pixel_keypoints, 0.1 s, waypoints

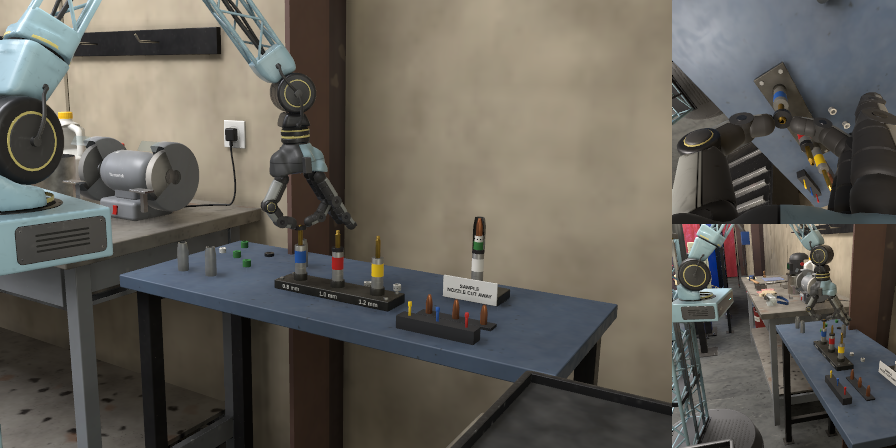R -73 3 1505, 5 97 23, 91 -14 38, 17, tips 0 -23 158, 30 102 174, 0 17 160, -30 102 174. Camera 449, 0 -98 -20

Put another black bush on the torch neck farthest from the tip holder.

R464418501460503502470501499t500504498i500507495m500495497r500507495
